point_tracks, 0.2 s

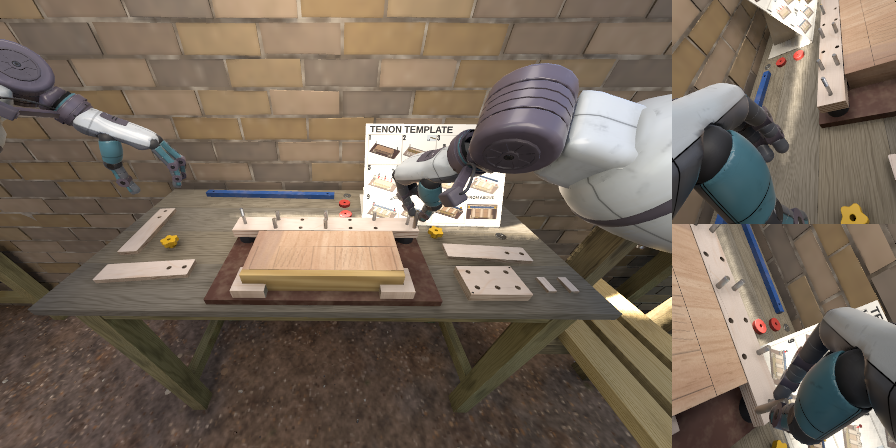R 175 -28 480, 25 60 76, -56 -55 62, 0, tips 21 45 153, 26 68 154, 9 56 79. L -444 -101 551, -1 80 60, -90 26 -35, 68, tips 21 -14 153, 29 -102 155, 6 -102 155. Camera 426, 0 -80 -60
0: (417.9, 165.6, 0.389)
1: (420.1, 212.4, 0.474)
2: (412.7, 207.6, 0.487)
3: (0.021, 0.045, 0.153)
4: (0.026, 0.068, 0.154)
5: (0.009, 0.056, 0.079)
10: (127.1, 130.9, 0.478)
11: (132.4, 185.6, 0.535)
12: (174.9, 178.4, 0.566)
13: (0.021, -0.014, 0.153)
14: (0.029, -0.102, 0.155)
15: (0.006, -0.102, 0.155)

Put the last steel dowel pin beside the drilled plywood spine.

0: (395.6, 161.6, 0.412)
1: (401.4, 206.8, 0.497)
2: (394.8, 202.3, 0.509)
3: (0.026, 0.061, 0.147)
4: (0.028, 0.053, 0.149)
10: (127.3, 131.4, 0.479)
11: (132.7, 185.9, 0.536)
12: (175.0, 178.8, 0.567)
13: (0.021, -0.013, 0.153)
